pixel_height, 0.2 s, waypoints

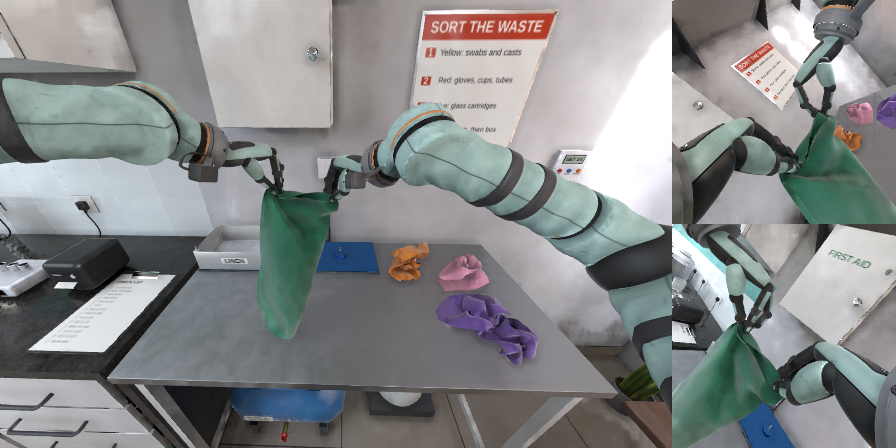R -7 169 393, -35 90 27, -40 -40 82, 0, tips 14 40 102, 19 47 105, 4 42 103. L -111 150 392, 25 92 32, -58 40 -71, 0, tips 11 -36 105, 19 -42 105, 3 -46 104. Base. Head 2 27. Camera 599, 0 50 87, 100 0 0

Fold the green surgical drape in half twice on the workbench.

R334191447506497487500t501510495i498489495m500500500 L274188450499511500500t503479492i497515493m500504499
